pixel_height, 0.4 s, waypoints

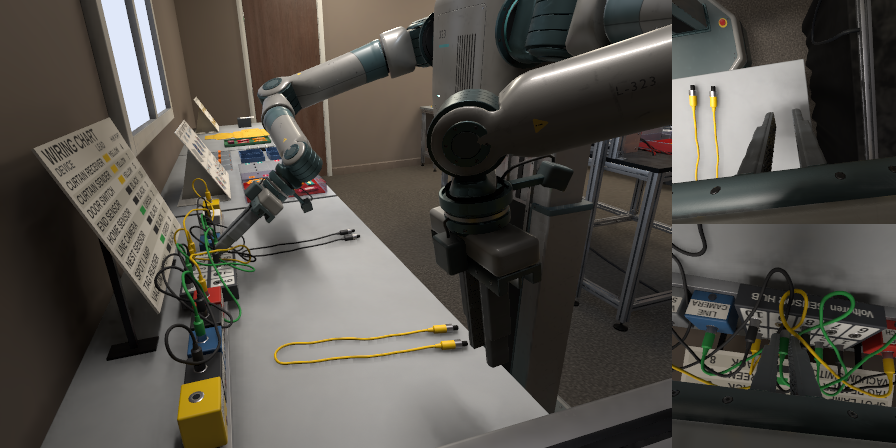R -276 358 828, -74 64 -20, 27 0 -96, 13. L 164 320 400, 16 99 5, 26 0 -96, 24. Base. Camera 447, -2 36 93, 100 6 0

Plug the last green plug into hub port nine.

R218243090500500500487 L487344127 B500500500
